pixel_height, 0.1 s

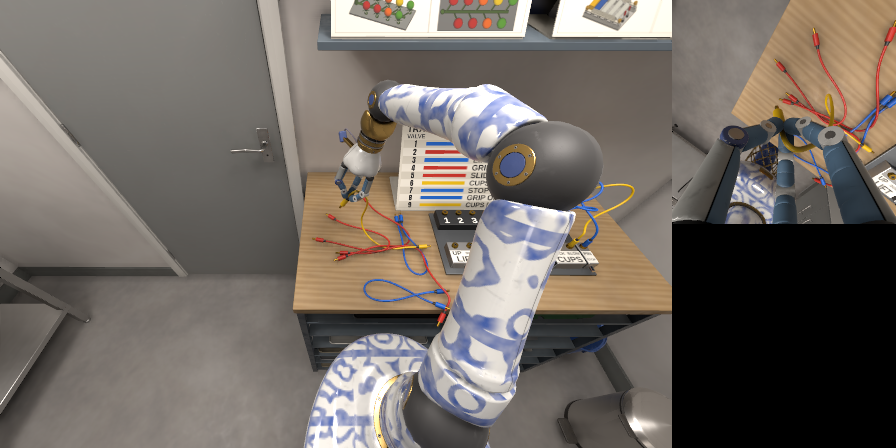R 36 493 517, -25 97 -2, 97 25 7, 3, tips 0 -10 147, 7 4 146, -8 8 148. Base. Head 0 50. Camera 734, 0 77 64, 100 0 0

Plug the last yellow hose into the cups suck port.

R349183257500516501497t500506497i500500500m505489495 B500500500
